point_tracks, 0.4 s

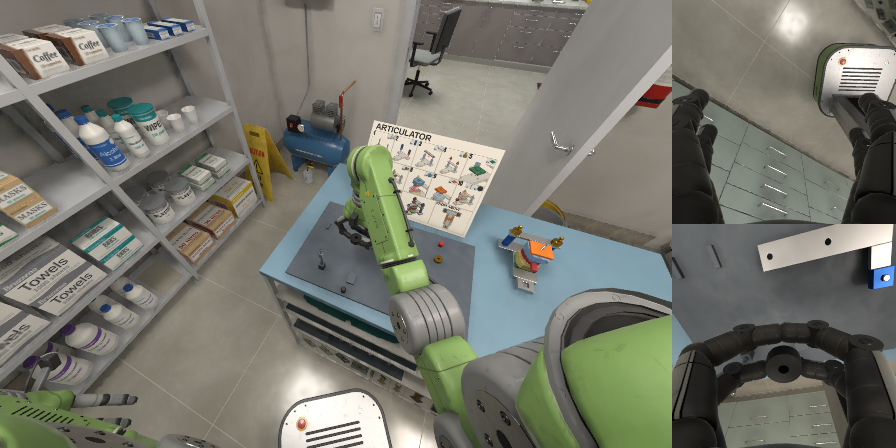R 65 40 704, -2 64 76, 81 46 -36, 0, tips 18 -6 129, 18 3 129, -18 20 129, -18 -22 129. L -485 379 474, 0 64 77, 98 -13 11, 126, tips 18 74 147, 18 -74 147, -18 -74 147, -18 74 147. Base. Head -10 50. Camera 692, 0 -64 -77
0: (362.0, 208.0, 0.612)
1: (354.6, 235.3, 0.708)
2: (360.5, 238.6, 0.700)
3: (0.018, -0.006, 0.129)
4: (0.018, 0.003, 0.129)
5: (-0.018, 0.020, 0.129)
6: (-0.018, -0.022, 0.129)
10: (23.3, 417.0, 0.381)
11: (124.9, 410.7, 0.482)
12: (42.0, 427.5, 0.466)
13: (0.018, 0.074, 0.147)
14: (0.018, -0.074, 0.147)
15: (-0.018, -0.074, 0.147)
16: (-0.018, 0.074, 0.147)
base: (0.000, 0.000, 0.000)
head: (-0.174, 0.877)

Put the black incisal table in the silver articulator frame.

0: (402.0, 212.7, 0.612)
1: (390.8, 238.2, 0.710)
2: (394.9, 243.3, 0.698)
3: (0.018, 0.010, 0.117)
4: (0.018, -0.021, 0.108)
5: (-0.018, -0.006, 0.113)
6: (-0.018, 0.005, 0.113)
10: (23.5, 416.9, 0.381)
11: (125.0, 410.7, 0.482)
12: (42.0, 427.4, 0.465)
